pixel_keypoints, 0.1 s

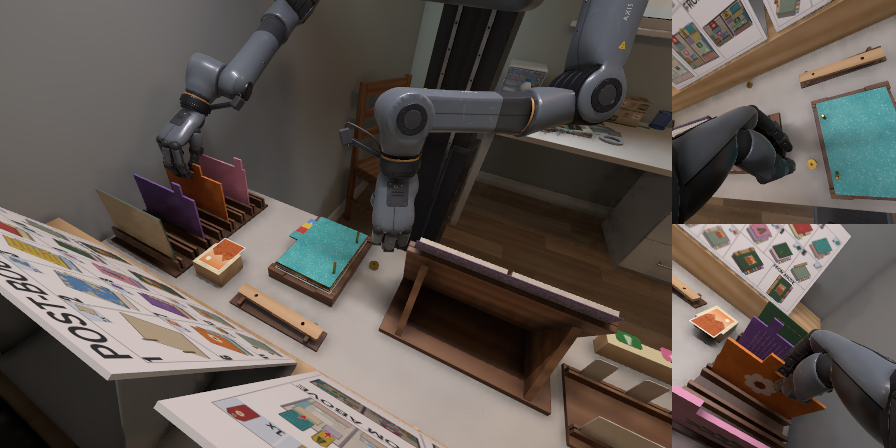R -341 -121 699, -11 80 59, -47 48 -74, 0, tips 16 40 123, 24 54 124, 6 54 125, -13 40 63. L 84 15 578, 2 42 91, 3 -91 42, 10, tips 17 -33 124, 25 -60 124, 6 -61 125, -14 -61 121. Base. Camera 513, 8 -77 -64

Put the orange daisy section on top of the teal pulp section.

R342335484356412486349416485t506536480i499483492m500481489r500500497 L551465500542497502543523498t500500500i500500500m500501499r500500500
